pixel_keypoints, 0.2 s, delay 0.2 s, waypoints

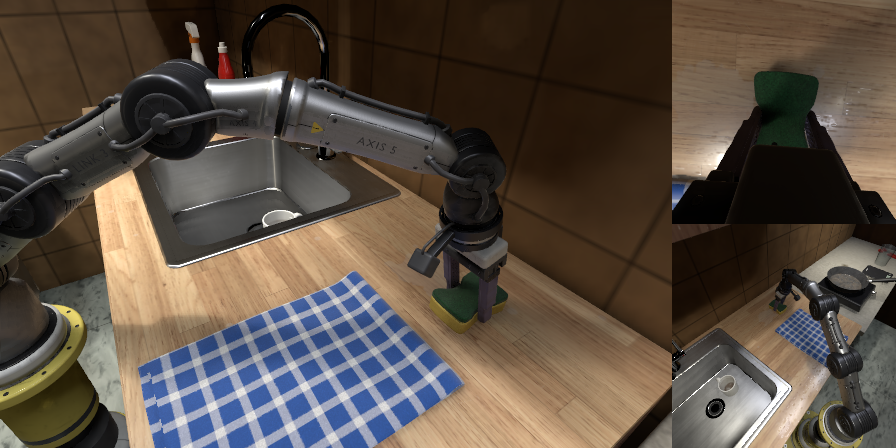R 192 111 538, 22 73 65, 52 48 -71, 48. Camera 1320, 0 -83 -56

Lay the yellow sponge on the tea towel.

R636532491618598490652639495
